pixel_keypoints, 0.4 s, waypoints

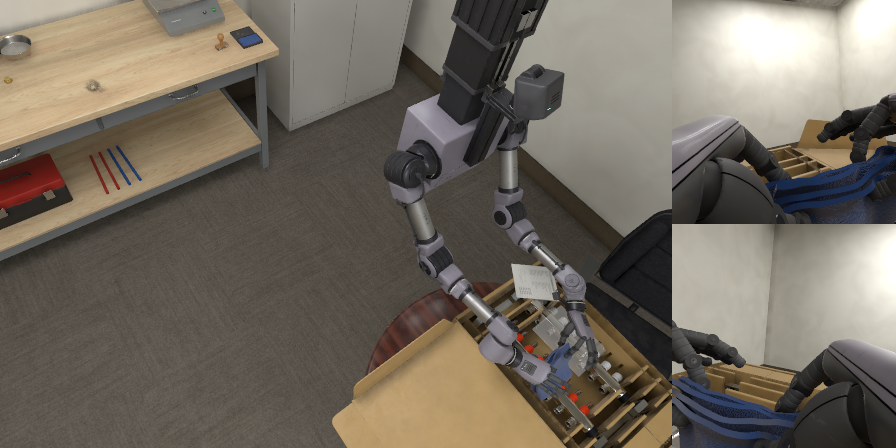R 678 467 1639, 62 34 71, 63 34 -70, 44, tips 23 30 126, 21 52 122, 5 127 121, -19 131 110, -43 116 93. L 755 420 1679, -42 88 23, -44 -42 79, 43, tips 21 -34 125, 21 -58 127, 5 -127 121, -19 -131 110, -43 -116 93. Base. Camera 1735, 8 -57 -82

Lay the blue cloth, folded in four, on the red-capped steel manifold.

R687703520694704515707716522t499507498i500496498l500501499 L737641519712678514724692521t501497499i500503500l500499499 B500500500
